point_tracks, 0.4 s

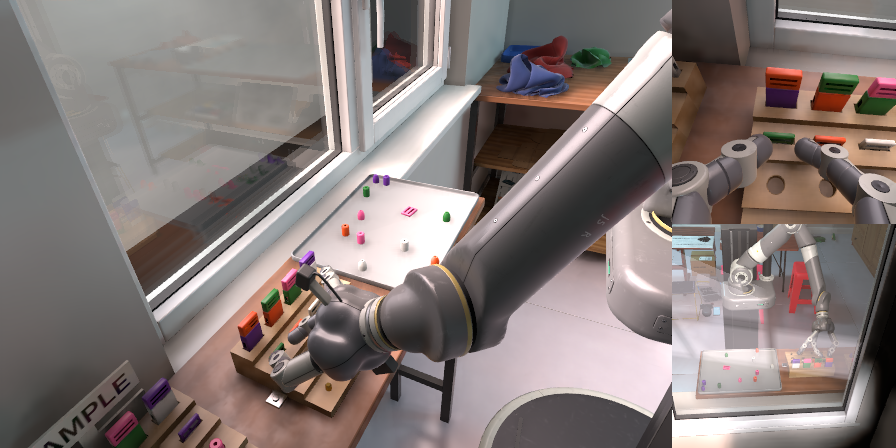R -62 171 622, -62 33 71, 48 -55 68, 19, tips 0 -22 175, 30 125 157, 0 20 178, -30 122 159. Camera 552, -8 -82 -56
0: (345.4, 332.4, 0.537)
1: (282.6, 356.0, 0.609)
2: (297.9, 335.5, 0.635)
3: (0.000, -0.022, 0.175)
4: (0.030, 0.125, 0.157)
5: (0.000, 0.020, 0.178)
6: (-0.030, 0.122, 0.159)

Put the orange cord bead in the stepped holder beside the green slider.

0: (347.4, 323.7, 0.525)
1: (283.3, 348.9, 0.597)
2: (298.9, 328.2, 0.624)
3: (0.000, -0.023, 0.175)
6: (-0.030, 0.125, 0.156)
